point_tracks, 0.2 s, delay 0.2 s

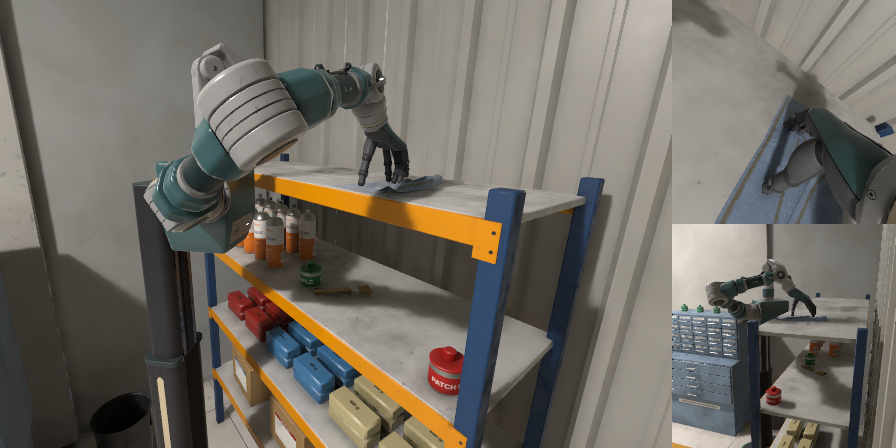R 99 -108 761, -9 94 34, 72 -17 67, 93, tips 15 -7 124, 21 101 126, 4 101 126, -13 101 122, -28 101 104. Camera 1490, 3 -97 -24
0: (383.3, 125.7, 0.721)
1: (360.5, 179.7, 0.723)
2: (390.6, 176.1, 0.799)
3: (0.015, -0.007, 0.124)
4: (0.021, 0.101, 0.126)
5: (0.004, 0.101, 0.126)
6: (-0.013, 0.101, 0.122)
7: (-0.028, 0.101, 0.104)

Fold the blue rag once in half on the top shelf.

0: (377.2, 126.8, 0.727)
1: (358.9, 181.0, 0.720)
2: (393.7, 178.1, 0.783)
3: (0.015, -0.008, 0.124)
5: (0.003, 0.100, 0.126)
6: (-0.012, 0.101, 0.121)
